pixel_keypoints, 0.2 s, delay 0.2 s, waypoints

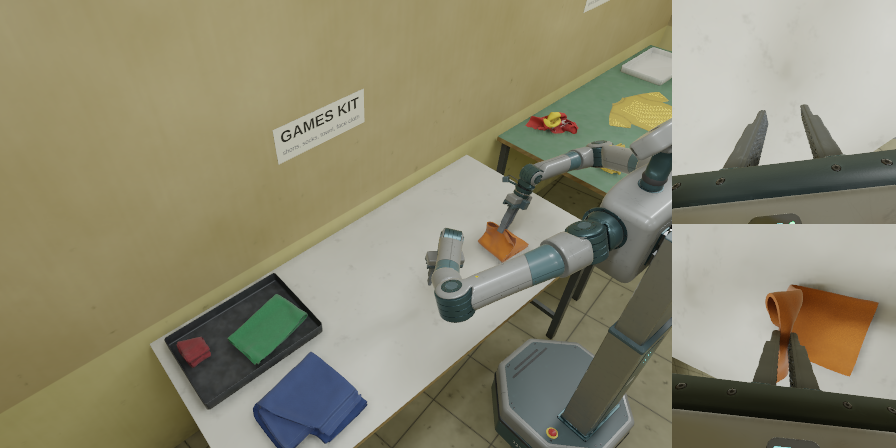R 696 23 2085, -29 84 46, 76 -10 65, 13. L 384 216 1887, -2 63 77, 100 -2 5, 50. Base. Camera 1625, -6 -72 -70

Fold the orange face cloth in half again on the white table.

R681472514666508514668508510 L606556500 B500499500
